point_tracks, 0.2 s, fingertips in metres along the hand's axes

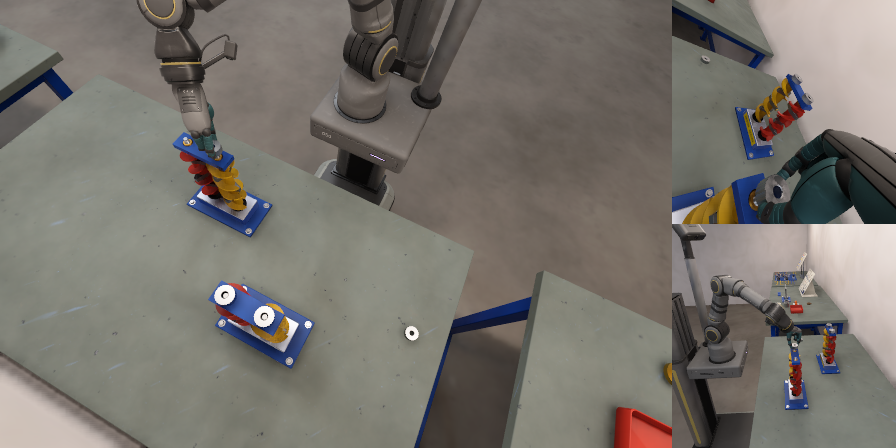R -233 -147 567, -8 42 90, 15 90 -41, 14, tips 13 20 104, 13 56 105, 6 37 53. Base. Camera 1502, 8 -42 -90
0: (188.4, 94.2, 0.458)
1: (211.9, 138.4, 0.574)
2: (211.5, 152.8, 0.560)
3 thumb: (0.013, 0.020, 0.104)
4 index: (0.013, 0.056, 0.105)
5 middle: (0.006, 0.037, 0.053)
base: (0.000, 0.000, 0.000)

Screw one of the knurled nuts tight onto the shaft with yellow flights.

0: (189.7, 96.4, 0.463)
1: (212.7, 142.7, 0.575)
2: (212.5, 151.1, 0.567)
3 thumb: (0.014, 0.033, 0.101)
4 index: (0.015, 0.045, 0.102)
5 middle: (0.006, 0.037, 0.054)
